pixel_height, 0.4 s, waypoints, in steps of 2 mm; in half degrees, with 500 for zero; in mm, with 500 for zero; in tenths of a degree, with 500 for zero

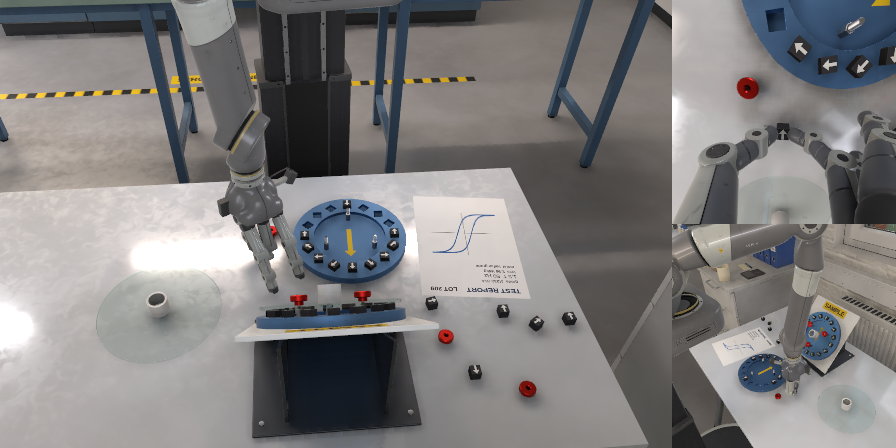R -153 825 803, 2 100 -3, 59 -3 -81, 12, tips 0 -20 176, 30 103 173, 0 15 177, -30 105 172. Base. Camera 1600, 0 69 73, 100 -1 0

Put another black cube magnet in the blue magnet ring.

R260227411500500501489t500512495i500492503m500482492r500491504 B500500500
